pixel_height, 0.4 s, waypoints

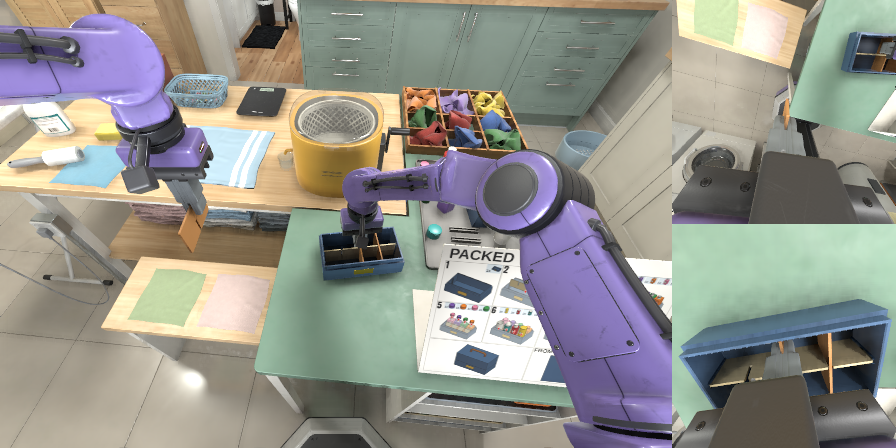R 60 658 449, 0 100 0, 99 0 12, 2. L -220 353 317, 0 100 0, 100 0 0, 2. Base. Head 0 52. Camera 703, 0 79 62, 100 0 0

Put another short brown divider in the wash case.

R358243045500500500514 L194202350500500500498 B500500500 E500500
